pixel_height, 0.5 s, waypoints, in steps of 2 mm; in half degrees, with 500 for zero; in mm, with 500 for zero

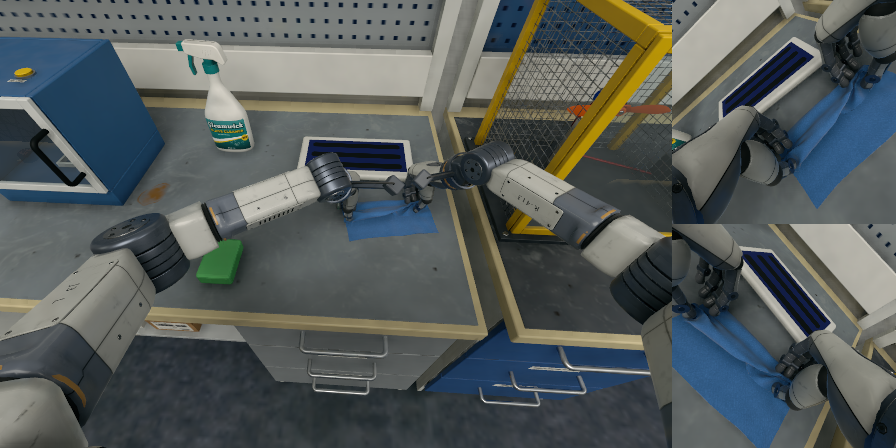R 177 502 461, -7 100 -1, -35 -1 94, 14, tips 15 33 124, 21 61 125, 4 61 125, -12 61 122, -28 63 109. L 31 502 437, 7 100 0, -15 1 -99, 14, tips 15 -32 124, 21 -61 125, 4 -61 125, -12 -61 121, -28 -63 109. Camera 1339, 0 78 62, 100 0 0

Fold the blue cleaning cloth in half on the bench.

R413204418500498500510t500495500i500505500m500505500r500506500l500506500 L349212418500494500514t500509500i500495500m500495500r500495500l500494500
